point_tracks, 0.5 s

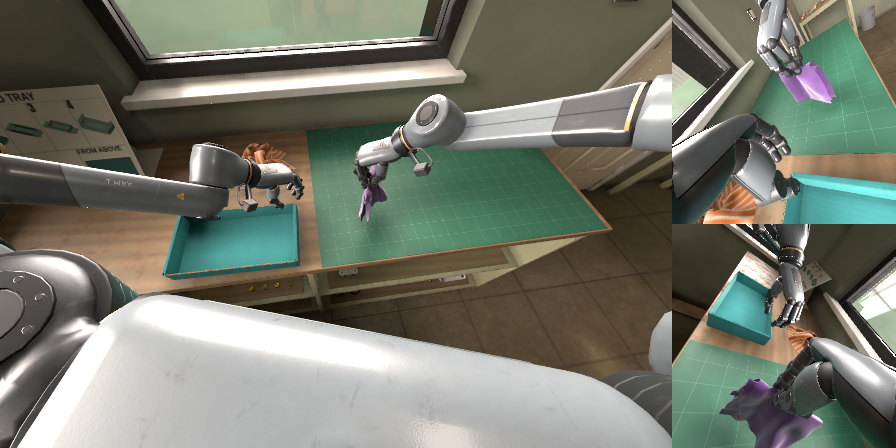R 82 -109 591, -1 50 87, -95 -26 14, 0, tips 17 34 125, 24 50 125, 6 51 126, -13 48 121. L -129 -68 607, 4 47 88, -74 61 -29, 34, tips 17 -21 124, 26 -72 125, 6 -72 125, -15 -72 121. Base. Head 10 60. Camera 1416, 0 -50 -87
0: (373.3, 145.5, 0.487)
1: (369.7, 182.7, 0.590)
2: (362.3, 180.9, 0.593)
3: (0.017, 0.034, 0.125)
4: (0.024, 0.050, 0.125)
5: (0.006, 0.051, 0.126)
6: (-0.013, 0.048, 0.121)
10: (275.4, 167.3, 0.502)
11: (279.3, 203.7, 0.599)
12: (295.2, 192.3, 0.615)
13: (0.017, -0.021, 0.124)
14: (0.026, -0.072, 0.125)
15: (0.006, -0.072, 0.125)
16: (-0.015, -0.072, 0.121)
base: (0.000, 0.000, 0.000)
head: (0.175, 1.048)

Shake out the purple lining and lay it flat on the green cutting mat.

0: (376.8, 141.6, 0.477)
1: (372.6, 180.1, 0.580)
2: (365.1, 178.3, 0.583)
3: (0.019, 0.054, 0.118)
4: (0.023, 0.042, 0.121)
5: (0.006, 0.043, 0.122)
6: (-0.013, 0.047, 0.121)
10: (275.4, 167.3, 0.502)
11: (279.3, 203.6, 0.600)
12: (295.2, 192.3, 0.615)
14: (0.025, -0.073, 0.124)
head: (0.172, 1.046)
